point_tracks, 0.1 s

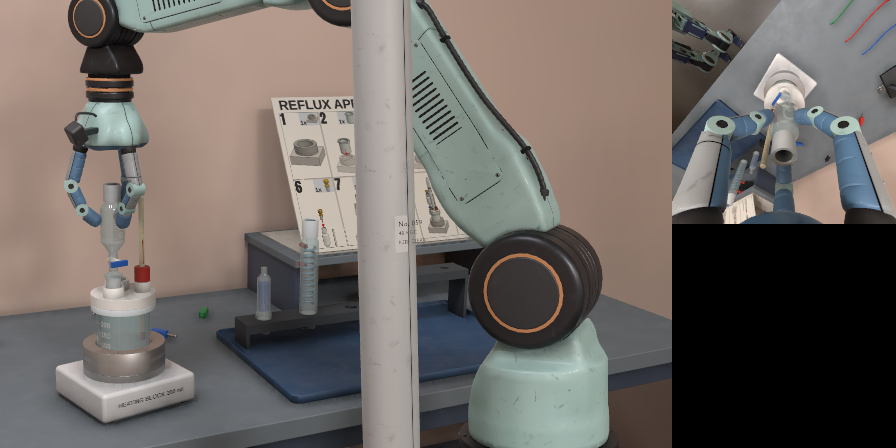R -291 -11 1246, -2 98 19, -72 -15 68, 26, tips 0 -21 146, 19 11 146, -18 10 146. Base. Camera 1403, 3 -98 -21
0: (109.6, 122.2, 1.223)
1: (122.0, 217.1, 1.230)
2: (101.9, 211.9, 1.262)
3: (0.000, -0.021, 0.146)
4: (0.019, 0.011, 0.146)
5: (-0.018, 0.010, 0.146)
base: (0.000, 0.000, 0.000)

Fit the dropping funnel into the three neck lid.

0: (109.6, 125.3, 1.224)
1: (118.8, 219.3, 1.236)
2: (105.1, 215.7, 1.258)
3: (0.000, -0.013, 0.143)
4: (0.006, 0.005, 0.140)
5: (-0.006, 0.005, 0.140)
